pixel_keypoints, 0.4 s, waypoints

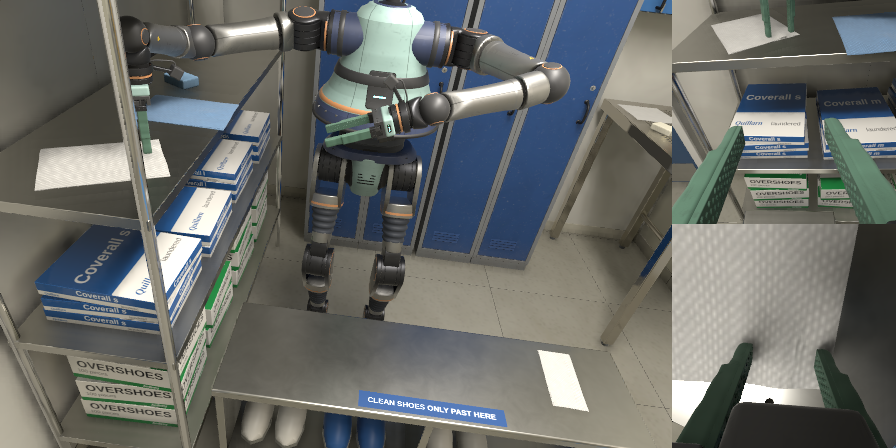R -425 -183 1018, -9 83 55, -39 -54 75, 50. L -11 -198 1008, -97 21 15, 0 -57 82, 64. Camera 1541, 9 -81 -58

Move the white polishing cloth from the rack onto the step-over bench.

R334305505334394501344372511 L476344510426347504421370505
